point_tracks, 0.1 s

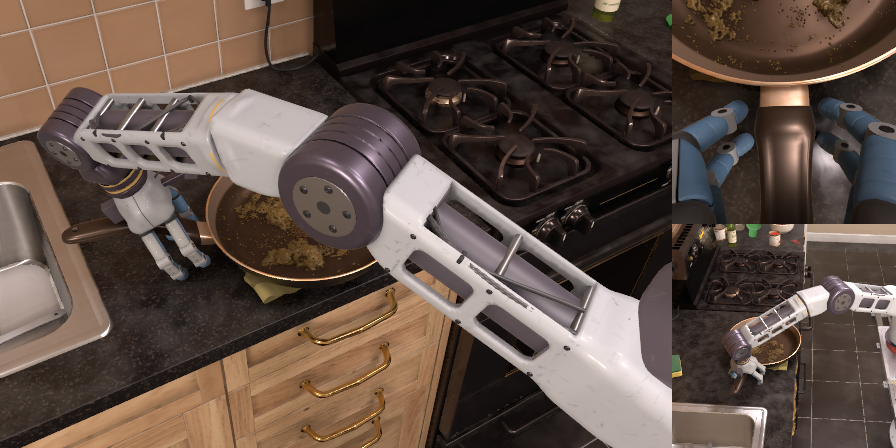R -221 31 1029, 34 58 74, 32 67 -67, 64, tips 18 -41 146, 18 40 146, -18 42 147, -18 -39 147. Base. Camera 772, 2 -72 -69
0: (140.2, 194.7, 0.941)
1: (180.0, 225.3, 1.058)
2: (190.1, 264.5, 1.001)
3: (0.018, -0.041, 0.146)
4: (0.018, 0.040, 0.146)
5: (-0.018, 0.042, 0.147)
6: (-0.018, -0.039, 0.147)
base: (0.000, 0.000, 0.000)

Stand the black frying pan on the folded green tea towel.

0: (140.2, 195.2, 0.942)
1: (180.2, 226.0, 1.058)
2: (190.3, 265.0, 1.001)
4: (0.018, 0.039, 0.147)
5: (-0.018, 0.039, 0.147)
6: (-0.018, -0.035, 0.147)
